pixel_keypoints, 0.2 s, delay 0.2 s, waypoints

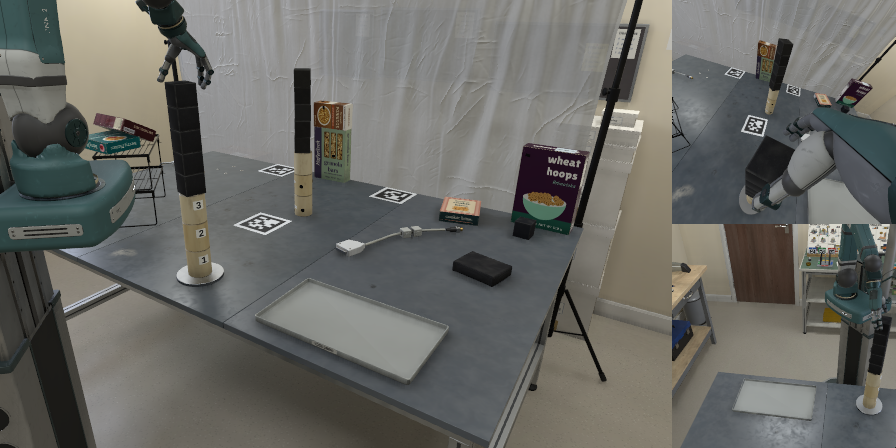R -395 -371 1251, -37 77 51, 74 -9 67, 95, tips 15 -8 124, 21 102 125, 4 102 125. Base. Camera 730, 1 -92 -39

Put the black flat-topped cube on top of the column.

R390190447356255463405267452t500496499i500503499m500504499 B499500500
